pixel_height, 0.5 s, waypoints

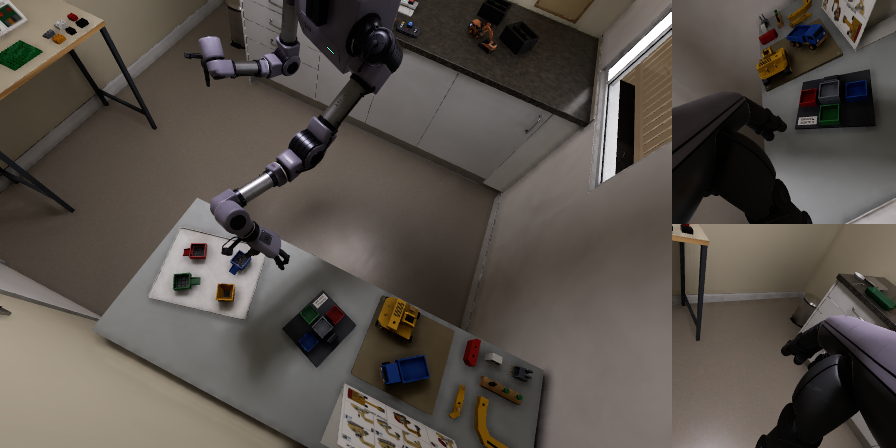R -393 1007 1132, -17 99 -3, -20 0 98, 96, tips 15 -12 123, 26 105 124, 5 106 125, -16 106 122, -40 102 103. L -83 1006 335, -9 99 -6, -98 -8 20, 96, tips 15 12 123, 26 -105 124, 5 -106 125, -11 -40 66, -27 -38 60. Base. Camera 1252, 13 90 43, 99 -14 0

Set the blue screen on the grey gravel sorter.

R207072244500500500500 L265259245500500500500t500500500r500501501l500500500 B496466487
